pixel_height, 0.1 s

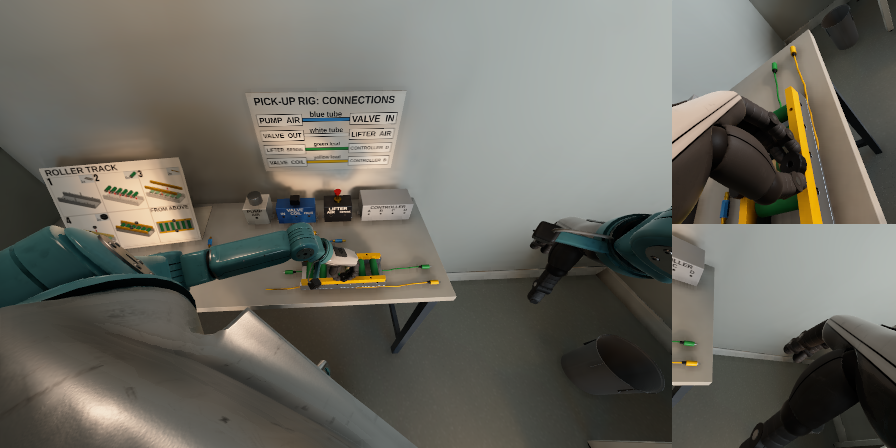R 336 322 200, 0 100 0, 57 0 82, 96, tips 15 -12 123, 21 106 124, 4 106 125. L 23 597 343, -1 100 0, -93 -1 -37, 19, tips 14 -29 124, 25 -62 126, 6 -64 125. Base. Head 35 47. Camera 669, 0 73 68, 100 0 0

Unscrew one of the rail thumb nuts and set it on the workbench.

R538267347500500500500 L343275071501444500485t503481494i498511496m499508496 B500500500
